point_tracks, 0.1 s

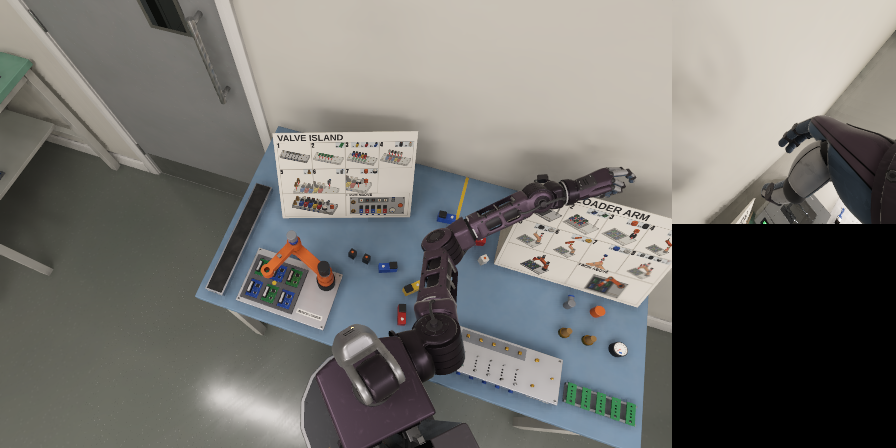R 698 -94 1036, 92 22 34, 40 -59 -70, 49, tips 13 8 104, 20 70 105, 5 70 105, -8 33 56, -18 32 50. Base. Camera 2076, -3 -41 -91
0: (581.8, 172.7, 0.996)
1: (604.6, 194.1, 1.061)
2: (628.9, 175.8, 1.012)
3: (0.013, 0.008, 0.104)
4: (0.020, 0.070, 0.105)
5: (0.005, 0.070, 0.105)
6: (-0.008, 0.033, 0.056)
7: (-0.018, 0.032, 0.050)
base: (0.000, 0.000, 0.000)

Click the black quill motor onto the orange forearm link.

0: (576.3, 170.5, 1.012)
1: (586.3, 196.6, 1.094)
2: (613.6, 182.2, 1.051)
4: (0.020, 0.071, 0.105)
7: (-0.018, 0.033, 0.049)
